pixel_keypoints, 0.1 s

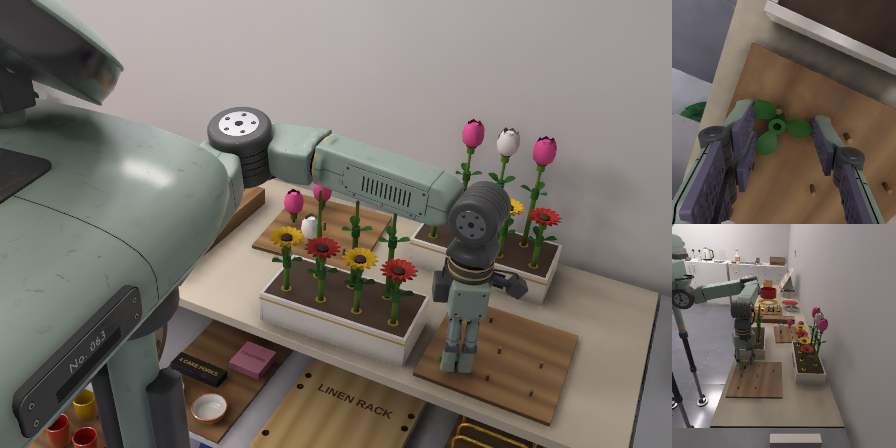R 182 190 1106, -4 83 55, 4 -55 83, 44. Base. Camera 799, 4 -83 -55

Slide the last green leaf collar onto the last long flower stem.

R628592500619704501615664498
